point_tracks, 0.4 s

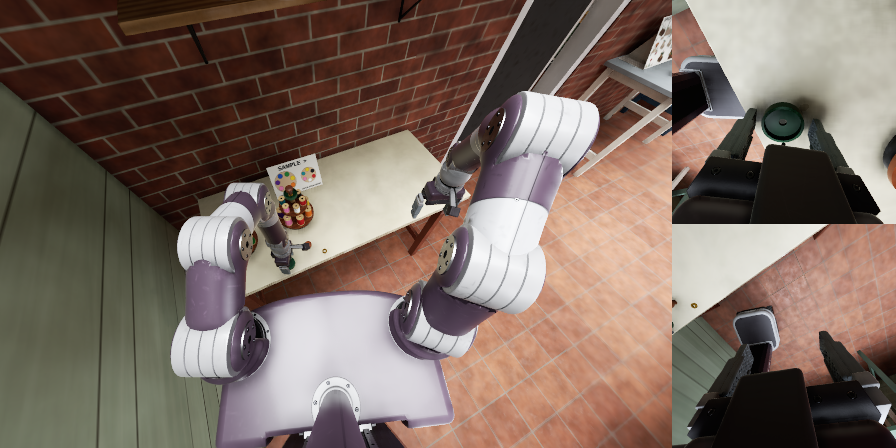R 296 -38 734, 0 51 86, 100 -8 5, 94. L -199 161 983, 0 51 86, 5 -86 51, 74. Base. Camera 1745, 0 -51 -86
0: (445.1, 186.0, 0.631)
1: (411.8, 212.2, 0.731)
2: (447.4, 209.3, 0.737)
10: (281.9, 249.9, 0.880)
11: (289.0, 251.2, 1.007)
12: (285.6, 272.4, 0.960)
base: (0.000, 0.000, 0.000)

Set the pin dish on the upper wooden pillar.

0: (445.1, 185.9, 0.631)
1: (411.8, 212.2, 0.731)
2: (447.4, 209.3, 0.737)
10: (282.0, 250.0, 0.880)
11: (288.6, 254.6, 0.999)
12: (286.3, 269.0, 0.967)
